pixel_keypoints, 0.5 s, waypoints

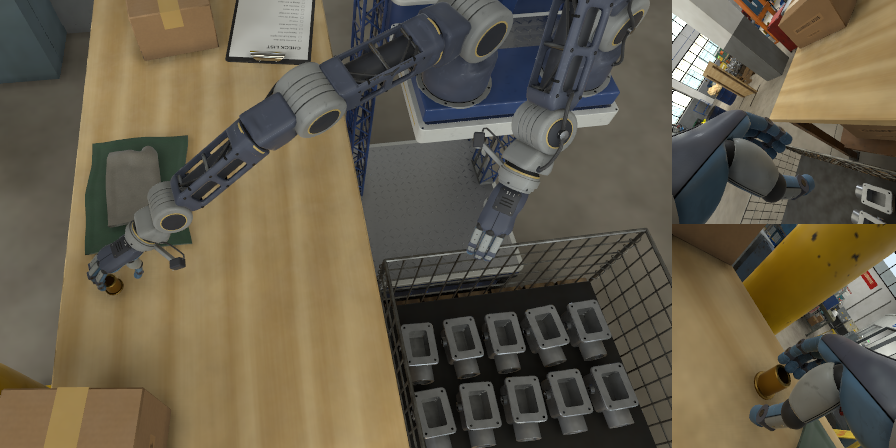R -435 111 1085, -24 56 79, -86 25 -44, 54, tips 13 6 104, 18 73 105, 4 72 103, -11 73 102. L 248 25 933, -7 56 83, 45 -72 52, 41, tips 13 -12 104, 17 -66 105, 3 -66 105, -10 -66 102. Camera 1049, 3 -49 -87

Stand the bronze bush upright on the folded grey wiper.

R274521470303560476258579472t500495500i499505500m500507502r500505500 L663458500646500501635542498t500501500i500499500m500500500r499500501
